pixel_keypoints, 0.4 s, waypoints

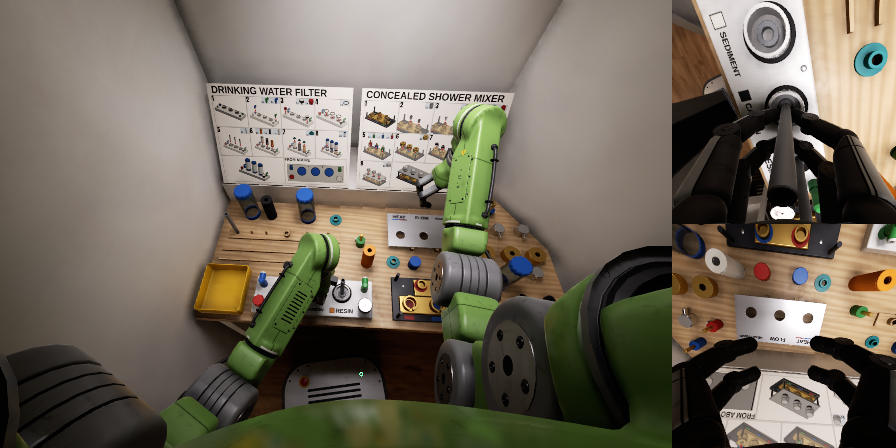R 282 -65 765, 0 51 86, -100 6 -4, 53, tips 19 -34 134, 18 34 133, -18 34 133, -18 -35 134. L -49 191 792, -4 52 85, 31 -80 51, 9, tips 18 13 147, 18 -11 147, -18 -5 146, -18 7 146. Base. Camera 841, 0 -51 -86

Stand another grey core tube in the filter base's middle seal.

R616420500613462500589465500t500500500i500500500m500500500r500500500 L482575497484589500479607494t500502501i500498500m500498500r500502500
